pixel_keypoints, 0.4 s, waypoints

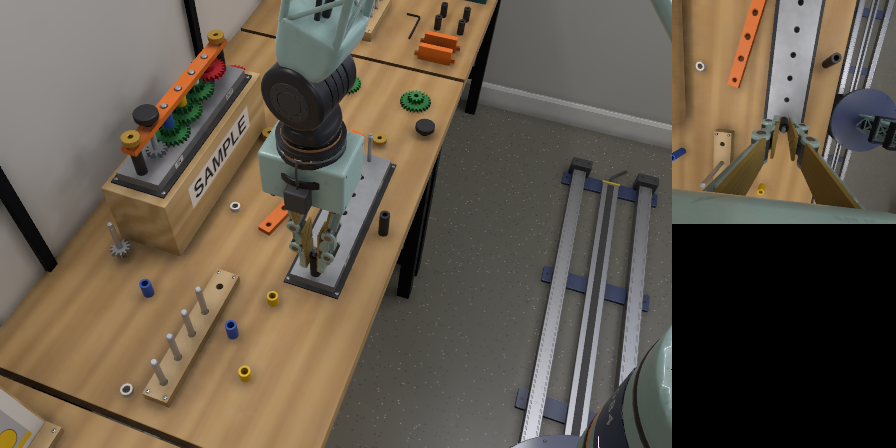R -33 47 995, -1 62 78, 94 28 -22, 16. Camera 878, 0 -62 -78

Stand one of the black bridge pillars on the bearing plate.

R477470501464537502493551499
